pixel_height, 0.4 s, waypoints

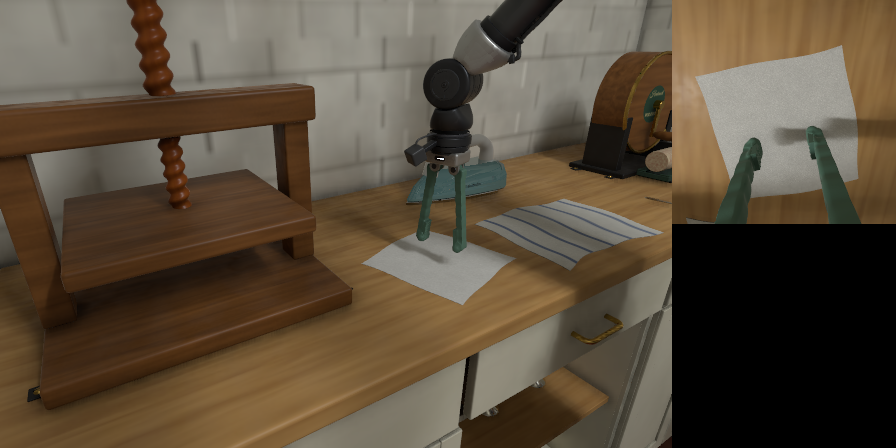R 177 325 687, 0 100 0, -73 0 68, 55. Camera 372, -1 39 92, 100 2 0

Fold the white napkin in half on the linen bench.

R440239038
